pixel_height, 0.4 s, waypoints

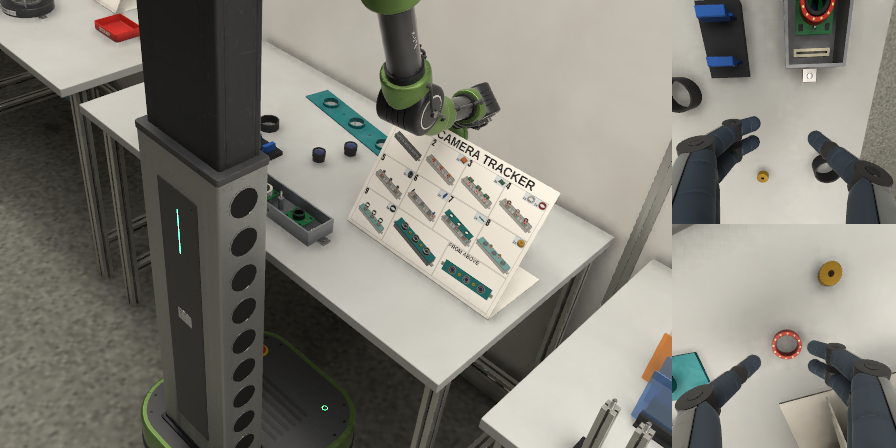R 359 1069 1557, 0 100 0, 50 0 -87, 51, tips 0 -34 145, 12 34 147, -12 34 147. L -250 1021 1677, 0 100 0, -79 0 -61, 52, tips 0 35 145, 12 -34 146, -12 -34 147. Base. Camera 1123, 5 63 77, 100 -8 0

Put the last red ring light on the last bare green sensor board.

R443178017500500500485t500508500i500492500m500491499 L208109101500500500501t500500500i500500500m500500500 B500500500
